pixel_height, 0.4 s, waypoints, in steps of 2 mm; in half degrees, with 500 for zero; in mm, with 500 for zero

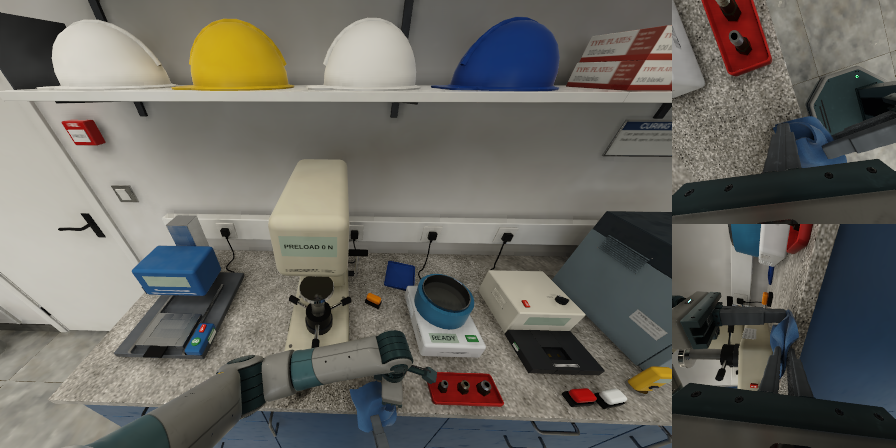R 106 780 195, -17 24 95, 4 97 -24, 12. L 159 775 264, 12 99 3, -20 5 -98, 0. Camera 1659, 0 56 83, 100 0 0

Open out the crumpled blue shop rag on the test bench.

R375423439500500500498 L390392441500500500501
